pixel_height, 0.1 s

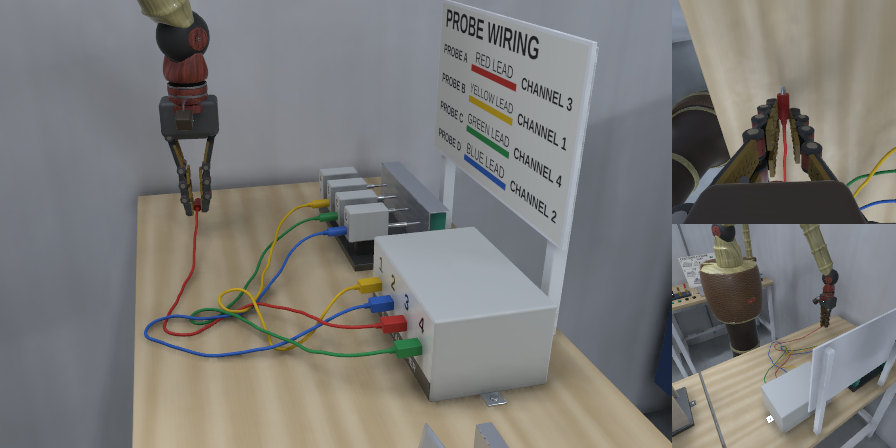R -237 452 1126, 0 100 1, 99 0 15, 12. Camera 515, 0 40 92, 100 0 0

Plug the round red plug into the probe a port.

R208183090500536501488
